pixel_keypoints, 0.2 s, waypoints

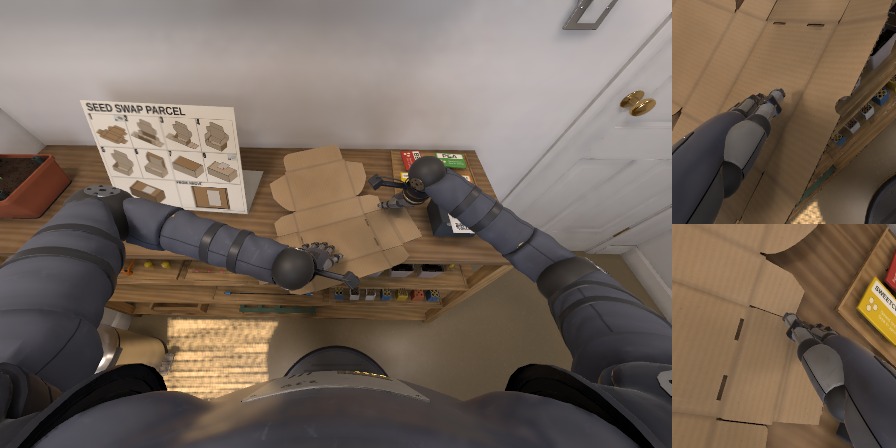R 172 12 679, -1 86 50, 2 -50 86, 28, tips 55 104 74, 26 140 101, 5 155 100, -17 144 98, -40 123 85. L -44 147 616, -5 71 70, -23 68 -70, 29, tips 55 -104 74, 27 -143 97, 4 -154 101, -18 -145 98, -40 -123 85. Base. Head 0 56. Camera 1425, 0 -56 -83

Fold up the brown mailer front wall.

R567448495561513500559502490t500500500i500503496m499498502r500500500l500501499 L482539502480594504485574496t500500500i500500499m500502501r500500501l500499499 B500500500
